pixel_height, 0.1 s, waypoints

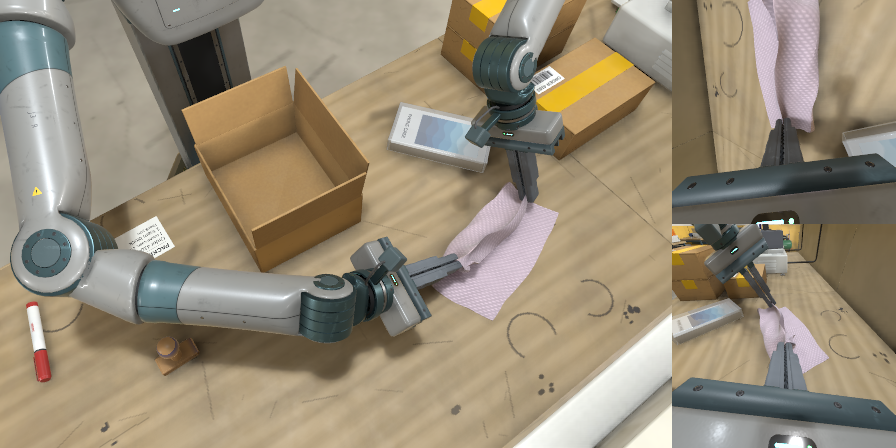R 175 749 340, 75 49 45, 44 14 -88, 2. L 328 760 481, 37 89 -27, -72 45 52, 2. Camera 809, -1 88 48, 100 1 0

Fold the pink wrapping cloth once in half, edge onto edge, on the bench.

R454269061515514513498 L528191049498500497498
